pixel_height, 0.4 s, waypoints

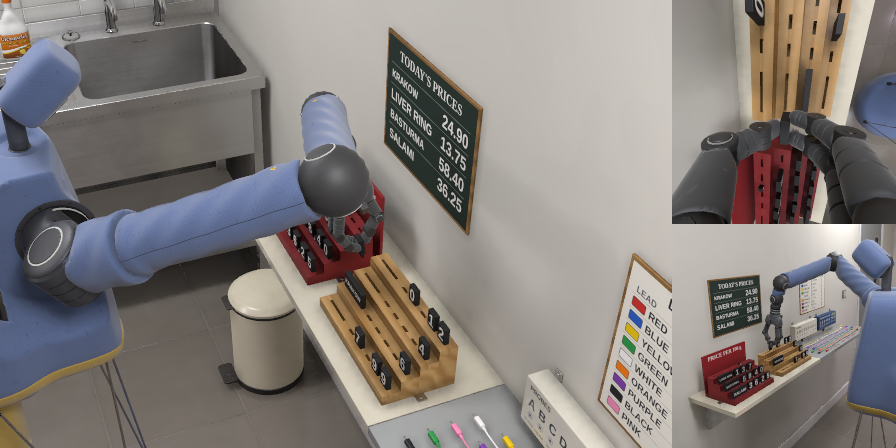R 62 1253 1714, 19 98 8, -91 21 -37, 7, tips 0 -14 175, 15 16 178, -15 16 178. Base. Camera 1449, 0 58 82, 100 -1 0

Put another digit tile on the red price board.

R346210193495499513493t500510496i500488495m500490496 B500500500
